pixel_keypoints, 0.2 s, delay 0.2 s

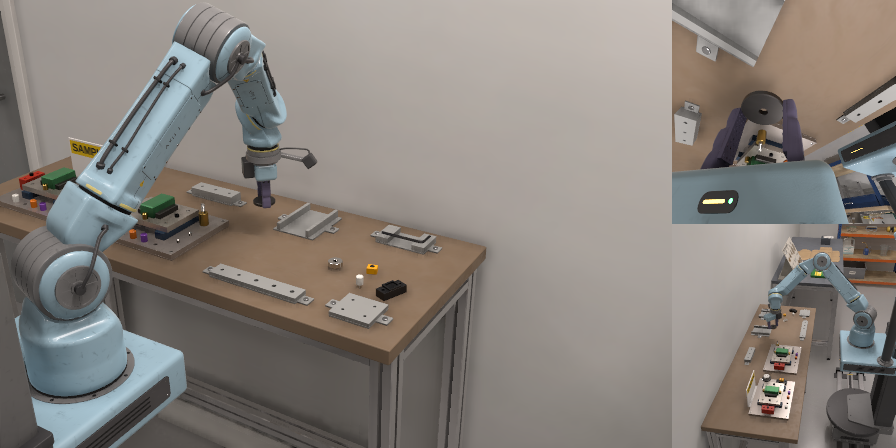R -142 -47 1606, 1 90 43, 26 42 -87, 45. Base. Camera 743, 0 -90 -43

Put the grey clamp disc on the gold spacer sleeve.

R386374506388449504391464509
